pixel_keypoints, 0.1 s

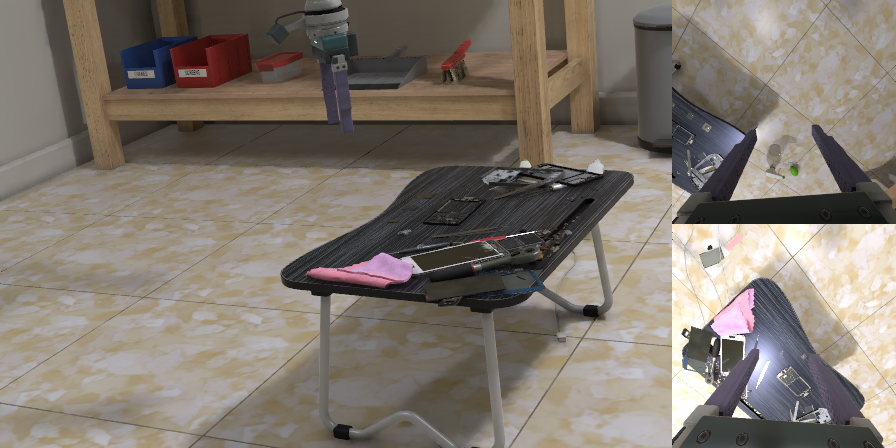R 6 -163 1764, 13 94 31, -27 -27 93, 72. L -26 -365 2214, 12 94 31, -30 -27 92, 80. Camera 608, -12 -94 -31

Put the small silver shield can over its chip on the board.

R496242512515356520509346502 L478139500
